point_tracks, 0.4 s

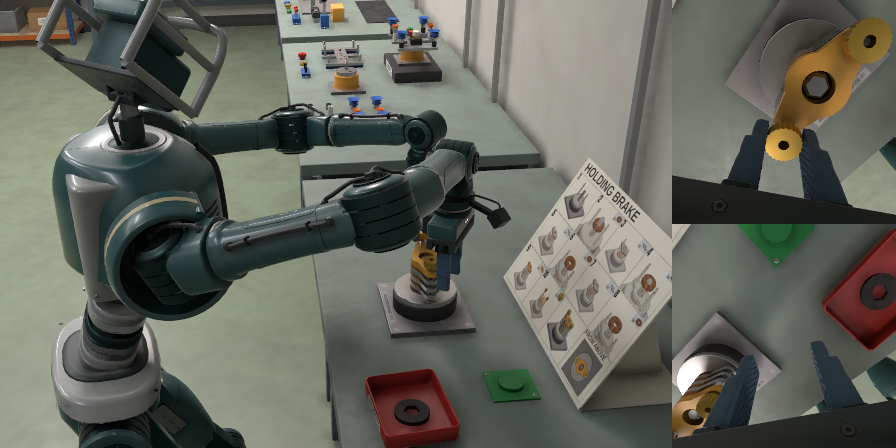R 188 85 1360, 2 89 46, -42 43 -80, 47. L 166 15 1570, 2 89 46, -86 25 -45, 28. Base. Camera 883, -1 -89 -46
0: (451.1, 209.7, 1.304)
1: (453.7, 264.5, 1.386)
2: (441.4, 283.7, 1.333)
10: (423.2, 173.7, 1.515)
11: (411.2, 234.0, 1.559)
12: (431.4, 227.7, 1.580)
base: (0.000, 0.000, 0.000)

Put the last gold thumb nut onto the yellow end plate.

10: (423.1, 178.4, 1.520)
11: (417.0, 236.4, 1.570)
12: (425.4, 233.8, 1.579)
